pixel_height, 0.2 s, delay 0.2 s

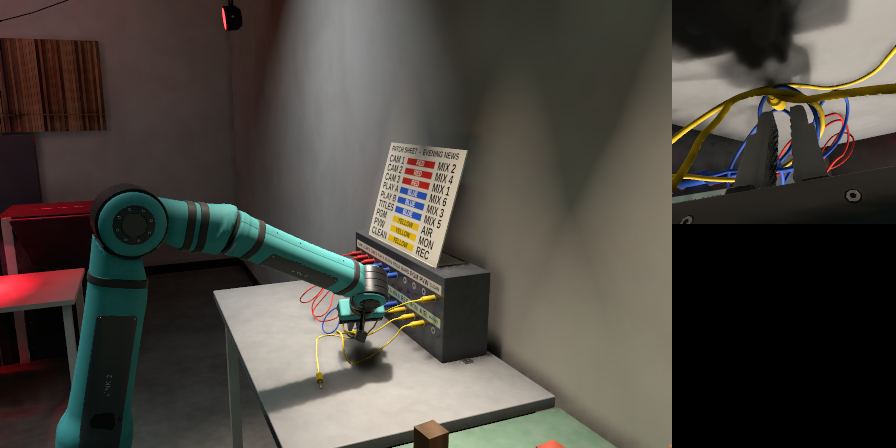R 43 551 1337, -13 71 69, -98 0 -19, 12. Camera 604, 0 20 98, 100 1 0

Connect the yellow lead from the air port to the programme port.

R352323042500501500508
